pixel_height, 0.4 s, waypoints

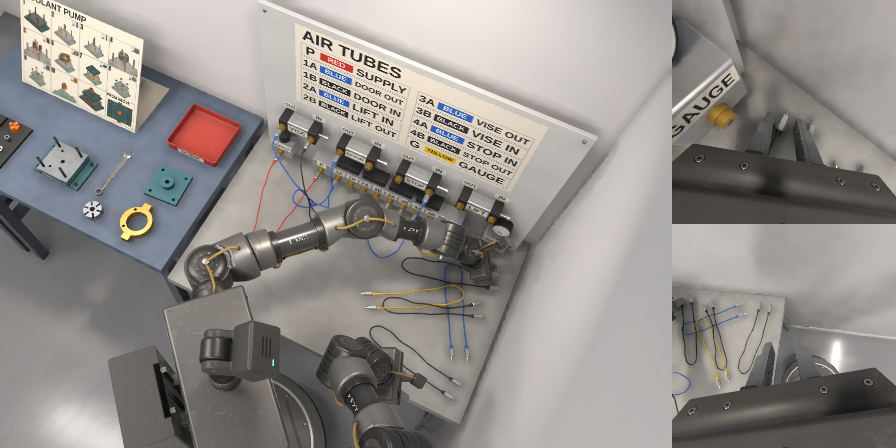R 214 1413 297, 47 88 -6, -12 0 -99, 28. L 523 1667 677, 61 79 0, 1 0 -100, 28. Base. Camera 1692, 4 90 44, 100 -5 0

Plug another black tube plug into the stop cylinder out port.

R403386280 L492272018500500499500 B500500500
